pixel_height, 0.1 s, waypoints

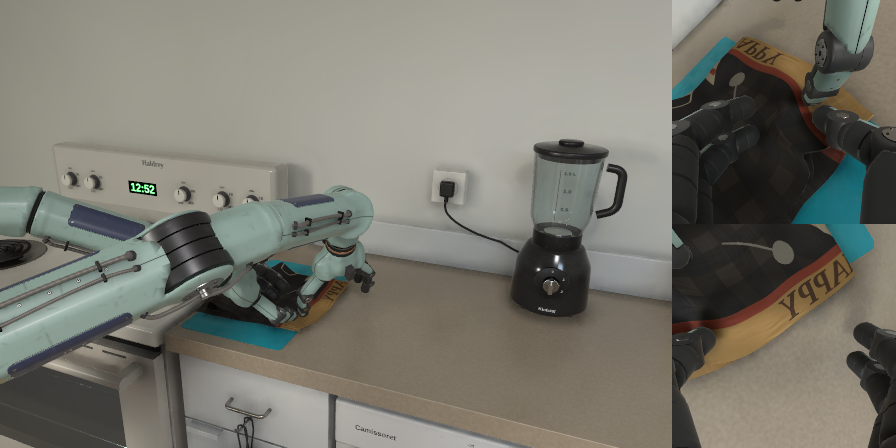R 2 525 1066, -7 85 52, 85 -23 48, 129, tips 0 -76 177, 15 75 178, -15 75 178. L -109 529 1040, 59 60 54, 42 34 -84, 52, tips 0 39 178, 15 -35 178, -15 -36 178. Camera 569, 0 32 95, 100 -1 0

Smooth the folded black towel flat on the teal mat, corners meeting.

R334295040500500499501t500499499i500500500m500501500 L272297041499499501501t500499499i500500500m500500500
